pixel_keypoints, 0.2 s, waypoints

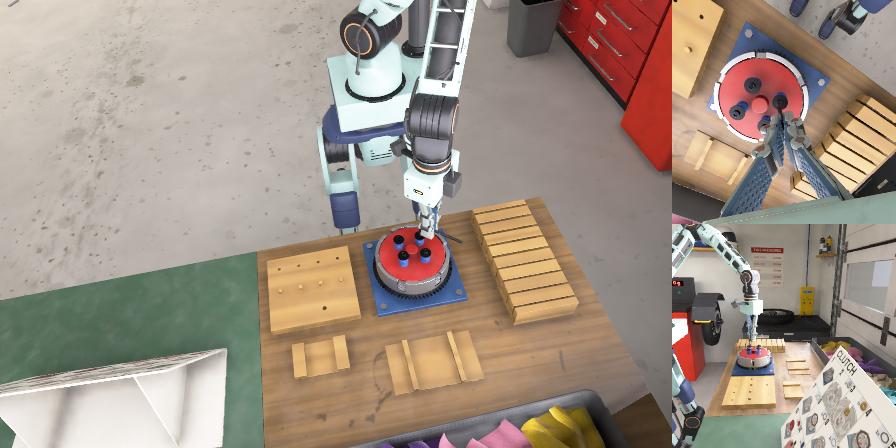R 187 7 950, 13 62 77, 57 -69 46, 3. Base. Camera 903, -13 -62 -77

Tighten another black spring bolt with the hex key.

R593443500590509501593500498 B500500500
